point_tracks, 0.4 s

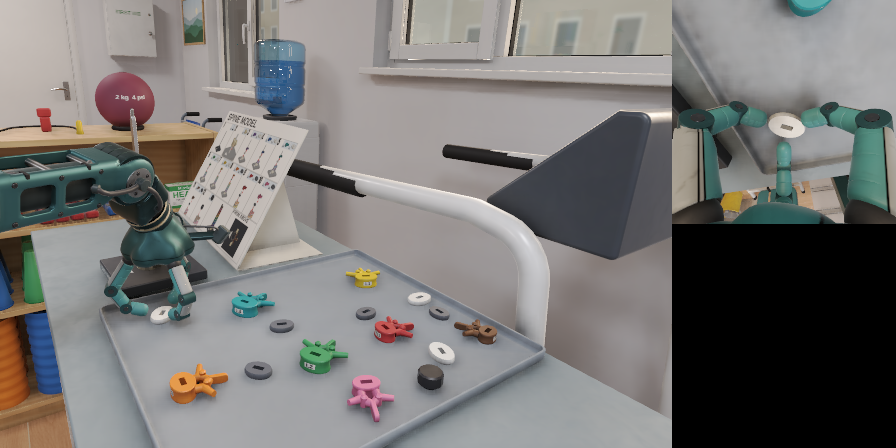R -264 136 708, -4 95 31, -18 30 -94, 43, tips 0 -30 136, 26 15 136, -26 15 136. Base. Camera 1231, 4 -95 -31
0: (156.5, 238.1, 0.670)
1: (173.4, 302.1, 0.737)
2: (151.8, 321.8, 0.678)
3: (0.000, -0.030, 0.136)
4: (0.026, 0.015, 0.136)
5: (-0.026, 0.015, 0.136)
base: (0.000, 0.000, 0.000)

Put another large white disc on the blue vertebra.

0: (156.7, 241.8, 0.672)
1: (173.8, 305.1, 0.739)
2: (152.1, 325.3, 0.680)
